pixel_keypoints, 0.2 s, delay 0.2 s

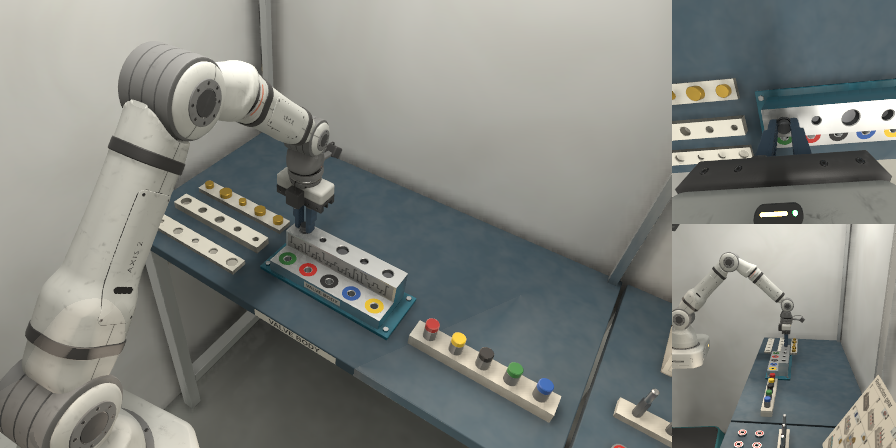R -66 0 1111, -5 74 67, 83 41 -39, 18. Base. Camera 850, 5 -74 -67

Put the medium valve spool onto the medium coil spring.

R469434503464498500472504506 B500500500
